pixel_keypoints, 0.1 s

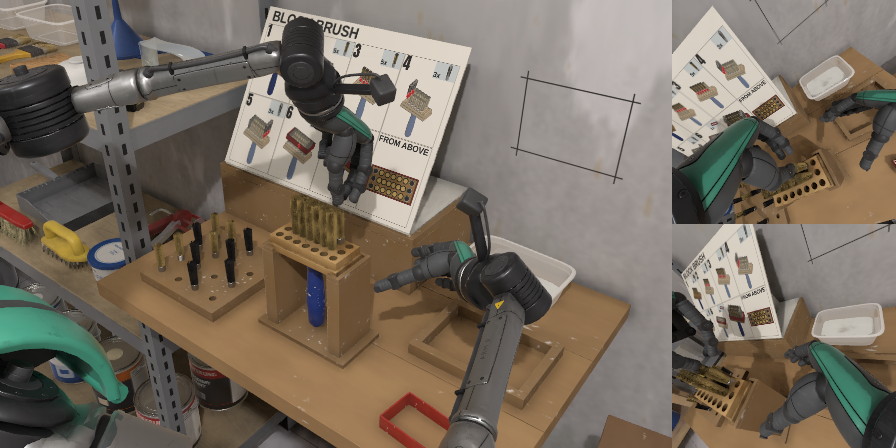R 92 63 930, -79 20 59, 52 -30 80, 96, tips 15 -12 123, 21 106 124, 4 106 125, -12 107 122, -28 104 102. L 11 -41 925, -10 92 38, -55 26 -80, 12, tips 15 -33 124, 24 -60 125, 7 -60 125, -10 -41 63, -22 -40 56. Base. Camera 692, -1 -85 -53

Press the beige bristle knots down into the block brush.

R644545500t500500500i500500500m500500500r500500500l500500500 L516326500502458503511452497t500496500i500505500m500505500r500501504l500501504 B500500500
